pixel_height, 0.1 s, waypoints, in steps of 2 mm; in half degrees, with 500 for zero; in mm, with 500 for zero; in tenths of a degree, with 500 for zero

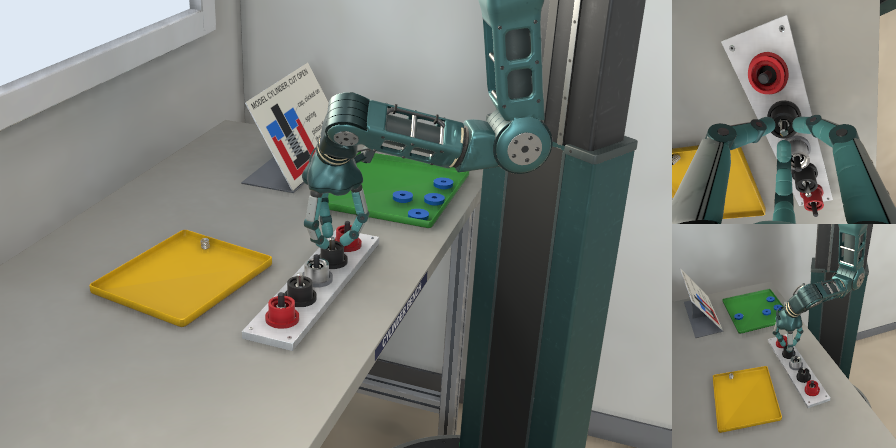R -2 692 1346, 0 100 0, 33 0 -94, 26, tips 0 -21 152, 18 11 152, -18 10 152. Base. Camera 1576, 0 45 90, 100 -1 0

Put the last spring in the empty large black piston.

R328226451500500500499t500500500i501500500m500500500 B500500500
